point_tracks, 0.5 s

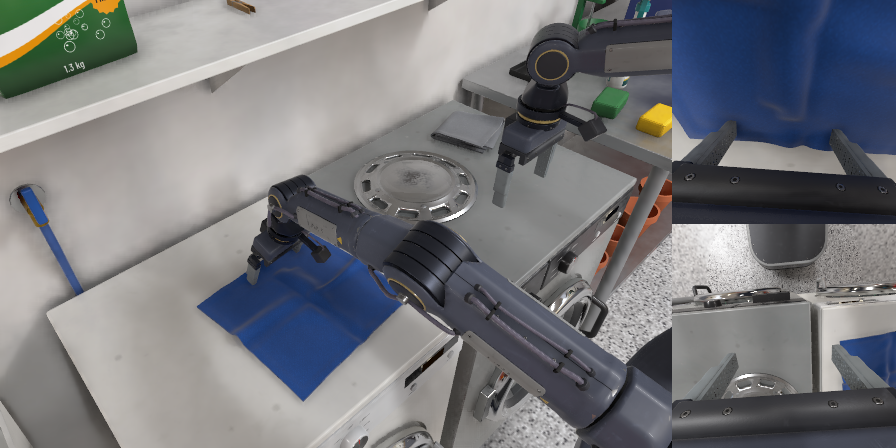R 311 -68 854, 3 75 66, -75 45 -48, 110. L -125 77 1041, -24 54 81, -68 50 -54, 110. Camera 757, -3 -75 -66
0: (536.5, 119.2, 0.775)
1: (541.9, 167.1, 0.885)
2: (497.0, 199.2, 0.823)
10: (283.2, 229.9, 0.944)
11: (249.3, 278.6, 1.006)
12: (296.4, 244.3, 1.076)

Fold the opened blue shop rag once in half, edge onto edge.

0: (503.9, 142.9, 0.793)
1: (499.9, 186.4, 0.905)
2: (481.9, 220.5, 0.838)
10: (277.7, 231.7, 0.871)
11: (248.1, 276.3, 0.948)
12: (298.1, 257.2, 0.988)
